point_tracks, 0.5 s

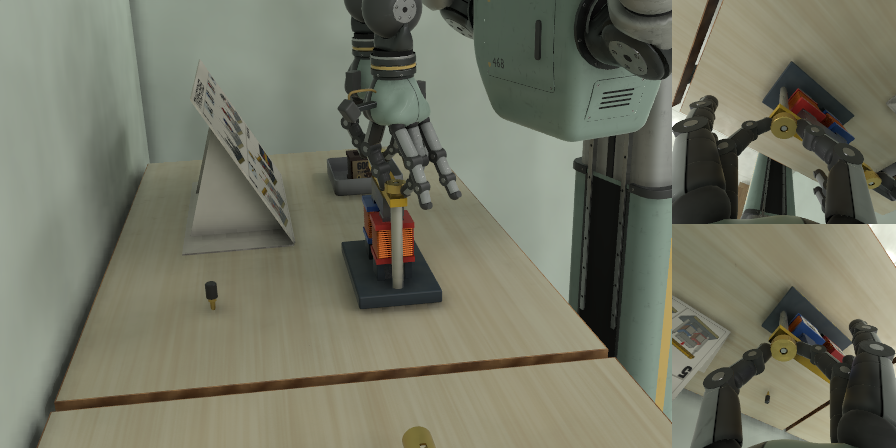R 62 -116 1286, 6 94 35, 77 18 -61, 24, tips 0 -22 145, 23 79 145, 0 19 146, -23 79 145. L 82 -57 1127, 5 93 35, -63 -25 73, 23, tips 0 21 145, 23 -80 145, 0 -20 146, -23 -87 141. Base. Camera 517, -5 -94 -34
0: (371.8, 72.4, 1.245)
1: (363.9, 147.3, 1.300)
2: (386.1, 150.9, 1.273)
3: (0.000, -0.022, 0.145)
4: (0.023, 0.079, 0.145)
5: (0.000, 0.019, 0.146)
6: (-0.023, 0.079, 0.145)
10: (392.9, 94.4, 1.084)
11: (384.2, 177.8, 1.143)
12: (405.8, 184.4, 1.111)
13: (0.000, 0.021, 0.145)
14: (0.023, -0.080, 0.145)
15: (0.000, -0.020, 0.146)
16: (-0.023, -0.087, 0.141)
base: (0.000, 0.000, 0.000)

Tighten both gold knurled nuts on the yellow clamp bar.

0: (373.1, 72.2, 1.247)
1: (377.4, 146.1, 1.303)
2: (375.0, 151.4, 1.275)
4: (0.023, 0.080, 0.145)
6: (-0.023, 0.080, 0.144)
10: (393.6, 94.5, 1.084)
11: (398.6, 177.9, 1.140)
12: (392.1, 184.5, 1.114)
14: (0.023, -0.079, 0.145)
16: (-0.023, -0.089, 0.141)
